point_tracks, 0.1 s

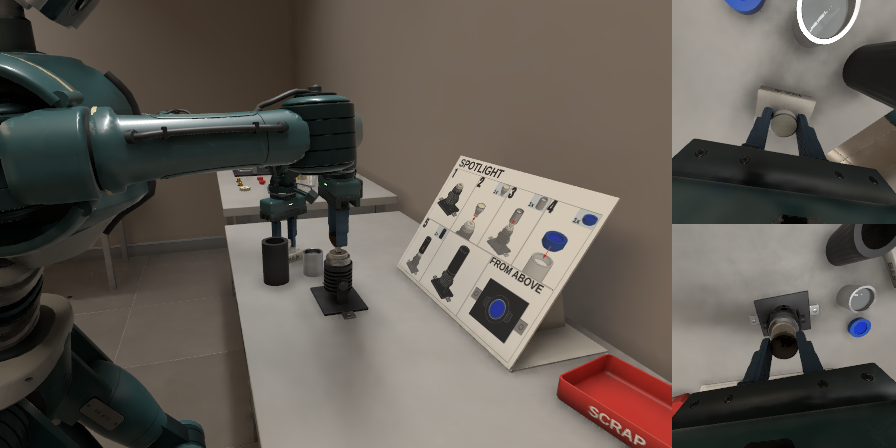R 4 25 856, 0 95 30, -33 -29 90, 34. L -128 50 1090, 0 95 30, -70 22 -68, 34. Base. Camera 419, 0 -95 -30
0: (337.1, 175.4, 0.820)
1: (341.7, 240.1, 0.832)
2: (332.5, 231.6, 0.880)
10: (282.3, 196.2, 1.054)
11: (275.5, 245.6, 1.072)
12: (292.2, 240.3, 1.109)
base: (0.000, 0.000, 0.000)

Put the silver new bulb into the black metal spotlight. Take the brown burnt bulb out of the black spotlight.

0: (337.3, 172.2, 0.818)
1: (341.3, 236.6, 0.832)
2: (333.1, 229.1, 0.875)
10: (282.3, 196.2, 1.054)
11: (276.4, 245.2, 1.074)
12: (291.3, 240.5, 1.107)
